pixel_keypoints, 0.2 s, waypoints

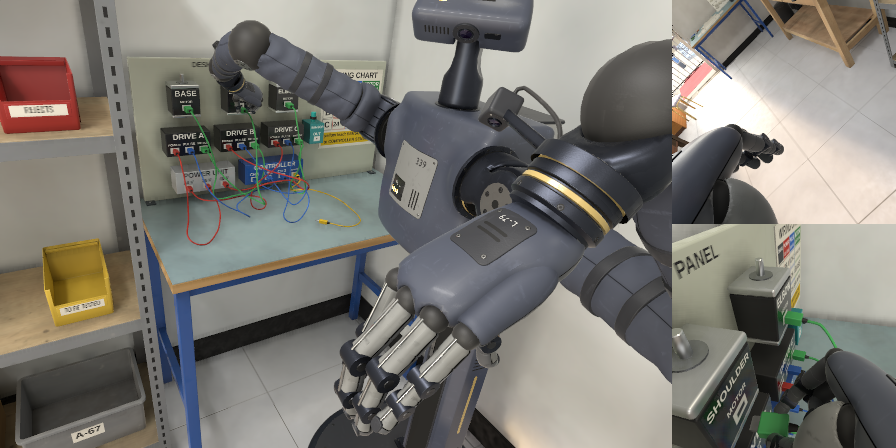R -292 -366 1383, -38 42 82, 86 -16 48, 7, tips 12 31 124, 16 60 126, 7 45 62, -10 43 56, -22 42 50. L 64 106 319, -9 88 46, 93 -9 36, 96, tips 15 12 123, 21 -106 124, 4 -106 125, -13 -107 122, -28 -104 102. Base. Camera 666, 9 -88 -46

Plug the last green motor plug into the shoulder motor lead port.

R415288502405327504410326501t504521493i503480492m500499501r500500500l500500500 L622500499 B500500500
